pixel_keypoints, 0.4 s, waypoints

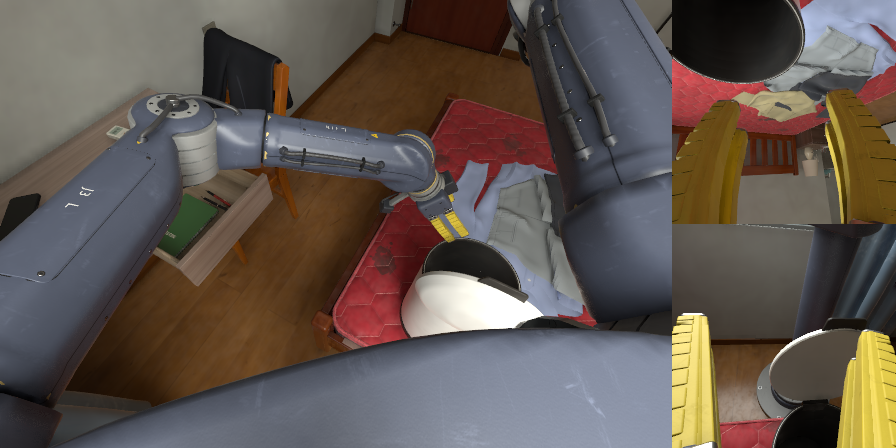R 433 46 458, -59 78 -23, -80 -50 34, 110. L 256 -15 683, 59 39 71, -11 -83 54, 71. Camera 848, 0 -55 -84

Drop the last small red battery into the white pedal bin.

done
